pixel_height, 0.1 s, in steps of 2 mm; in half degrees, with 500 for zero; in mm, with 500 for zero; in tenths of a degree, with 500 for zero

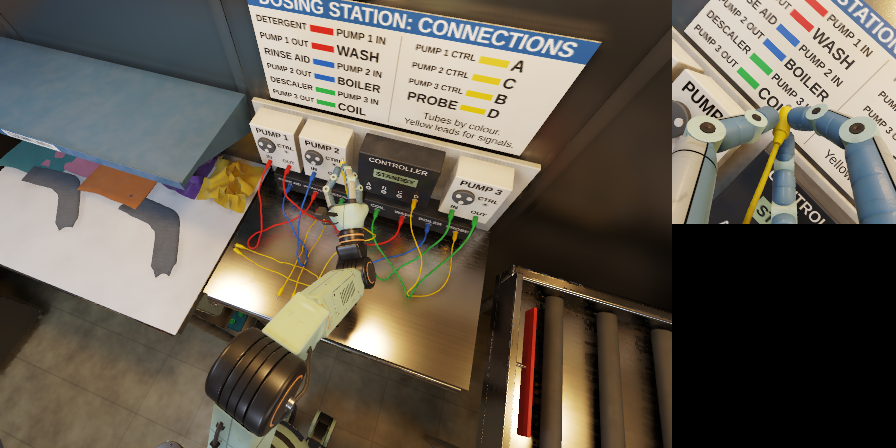R 5 613 485, -10 -30 95, 96 -28 1, 10, tips 0 -13 146, 11 6 145, -12 7 146. Base. Camera 1909, -2 88 48, 100 2 0

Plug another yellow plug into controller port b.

R351177630489508501490t500505497i497497498m506496497
